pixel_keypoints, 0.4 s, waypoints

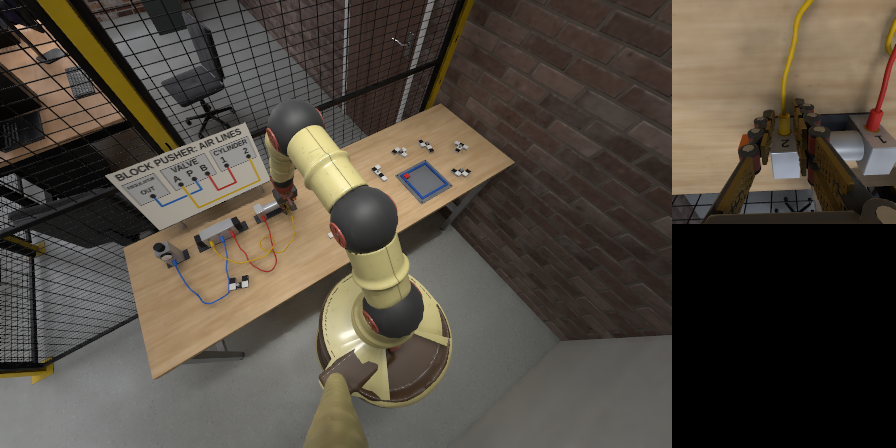R -225 -77 1136, -11 33 94, -85 46 -26, 22. Base. Camera 1035, 0 -47 -88

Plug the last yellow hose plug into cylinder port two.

R454453436461466445449475441 B500500500
